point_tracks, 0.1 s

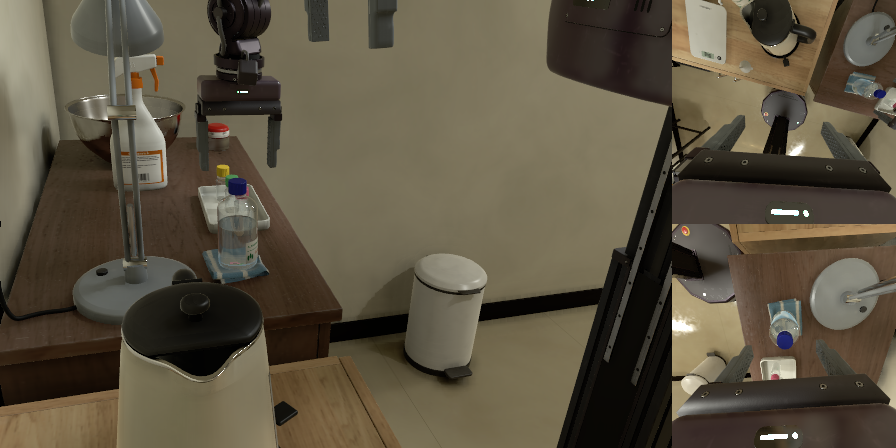R -145 -96 864, -7 91 41, -93 8 -35, 90. L 10 -181 543, 3 93 37, -47 -31 83, 110. Camera 453, 7 -91 -41
0: (238.1, 77.5, 0.815)
1: (273.6, 157.4, 0.883)
2: (200.1, 160.6, 0.844)
10: (342.3, -116.3, 0.499)
11: (315.5, 27.9, 0.597)
12: (383.1, 32.8, 0.489)

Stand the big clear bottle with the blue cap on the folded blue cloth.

0: (237.9, 72.8, 0.812)
1: (273.6, 153.3, 0.880)
2: (199.9, 156.4, 0.841)
10: (342.0, -117.5, 0.499)
11: (315.2, 27.0, 0.596)
12: (382.8, 31.7, 0.489)
